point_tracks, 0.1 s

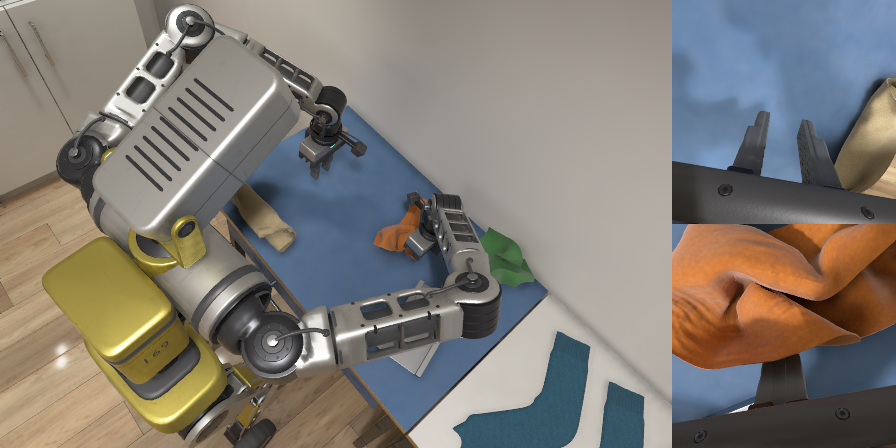R 201 74 1129, -11 51 86, 75 -52 40, 0. L -37 -130 1106, -11 51 85, -67 59 -44, 28. Base. Camera 1789, 11 -52 -85
0: (431.4, 229.1, 1.026)
1: (414.5, 255.7, 1.125)
2: (420.0, 251.2, 1.133)
10: (323.9, 134.6, 1.004)
11: (312.5, 173.9, 1.096)
12: (326.2, 163.2, 1.117)
base: (0.000, 0.000, 0.000)

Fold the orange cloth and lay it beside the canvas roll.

0: (428.7, 233.9, 1.022)
1: (412.0, 260.4, 1.121)
2: (417.5, 255.9, 1.129)
10: (324.1, 134.7, 1.004)
11: (312.6, 174.0, 1.095)
12: (326.3, 163.3, 1.116)
